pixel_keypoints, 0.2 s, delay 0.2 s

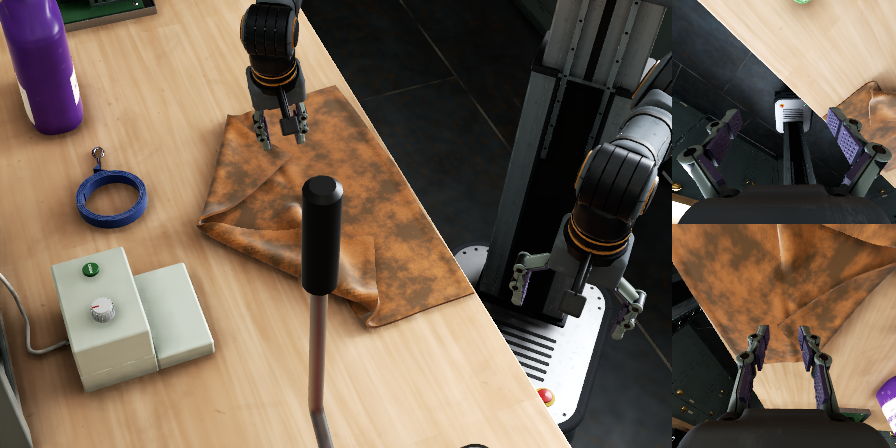R -83 -137 1446, 3 53 85, -97 21 -10, 40. L 273 108 1110, -3 65 76, -92 -31 23, 106. Camera 1103, 3 -66 -75

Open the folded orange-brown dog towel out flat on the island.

R469278515488347516450351517 L752539500677608500780661500
